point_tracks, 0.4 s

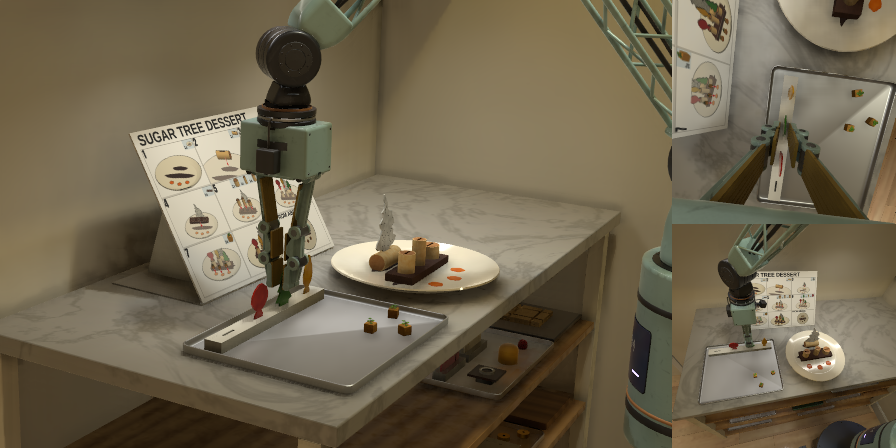R -83 76 1756, -3 96 26, 87 16 -46, 17. Base. Camera 608, 4 -96 -26
0: (283.8, 197.2, 1.725)
1: (272.1, 269.5, 1.765)
2: (292.0, 273.6, 1.748)
base: (0.000, 0.000, 0.000)

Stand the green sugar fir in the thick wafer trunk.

0: (283.8, 196.9, 1.725)
1: (272.7, 269.3, 1.764)
2: (291.5, 273.2, 1.748)
